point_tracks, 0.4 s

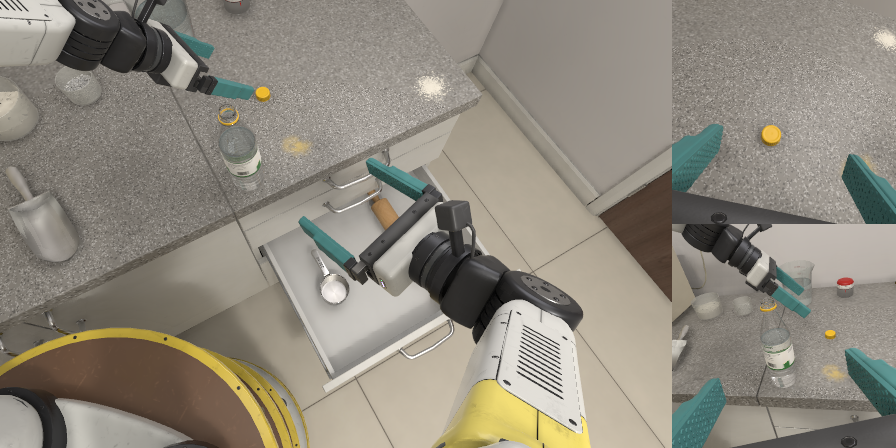R 10 -35 544, -63 -48 61, 72 -65 23, 110. L -199 -275 748, 47 -12 88, 66 71 -25, 110. Camera 1150, 3 -37 -93
0: (410.6, 243.7, 0.471)
1: (305.8, 229.2, 0.529)
2: (377.1, 165.7, 0.559)
10: (169.8, 54.6, 0.643)
11: (246.0, 92.9, 0.732)
12: (203.3, 48.0, 0.764)

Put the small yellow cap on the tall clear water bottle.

0: (379.0, 223.9, 0.508)
1: (280.7, 214.3, 0.558)
2: (347.0, 154.6, 0.595)
10: (206.8, 66.2, 0.710)
11: (263.2, 95.5, 0.811)
12: (228.9, 68.4, 0.832)
